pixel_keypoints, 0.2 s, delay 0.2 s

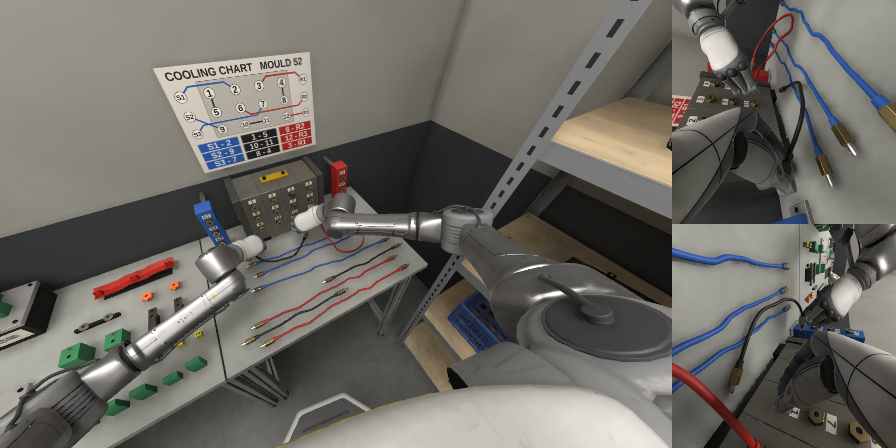R -137 -6 870, -35 -9 93, -85 45 -28, 0, tips 19 46 122, 20 57 123, 7 47 74, -11 44 66. L -305 99 808, -43 17 89, -75 48 -46, 0, tips 18 -40 123, 19 -62 124, 7 -49 69, -11 -46 61. Base. Camera 712, 0 -69 -73

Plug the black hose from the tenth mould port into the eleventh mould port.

R469504494468498500461502498t497486501i498513501m500501504r500500504 L419536500t500494498i501506497m500500500r500500500 B500500500
